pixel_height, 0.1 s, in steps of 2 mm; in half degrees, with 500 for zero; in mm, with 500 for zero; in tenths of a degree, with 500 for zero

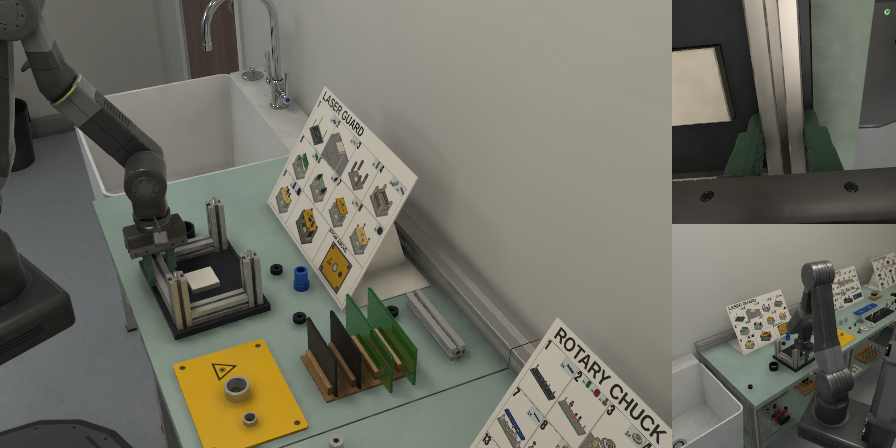R -355 1009 1288, 0 100 0, -90 0 -44, 30. Base. Camera 1923, -1 57 82, 100 1 0

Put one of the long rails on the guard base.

R161276455500500500514 B500500500
